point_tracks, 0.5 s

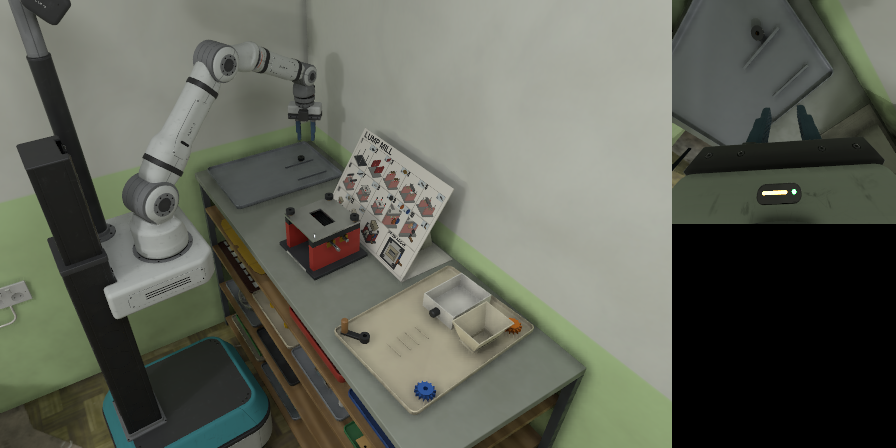R -104 -306 1831, 1 80 60, 99 6 -10, 37. Base. Camera 1018, 0 -80 -60
0: (303.8, 103.1, 1.760)
1: (297.2, 135.0, 1.834)
2: (313.3, 135.7, 1.828)
base: (0.000, 0.000, 0.000)

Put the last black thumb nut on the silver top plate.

0: (299.6, 99.1, 1.838)
1: (294.6, 132.4, 1.896)
2: (307.6, 128.2, 1.923)
